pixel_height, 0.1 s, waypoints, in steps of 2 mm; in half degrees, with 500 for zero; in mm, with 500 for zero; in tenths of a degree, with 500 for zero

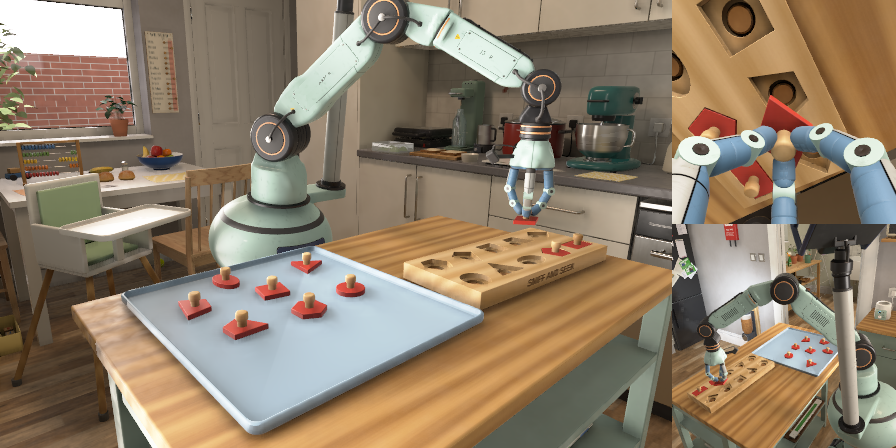R 412 239 1001, 0 100 -1, 39 1 92, 13, tips 0 -15 146, 12 7 146, -13 7 146. Base. Camera 1224, 0 26 97, 100 0 0

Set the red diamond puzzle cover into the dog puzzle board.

R540210485501486500488t500510495i487492492m513492492 B500500500
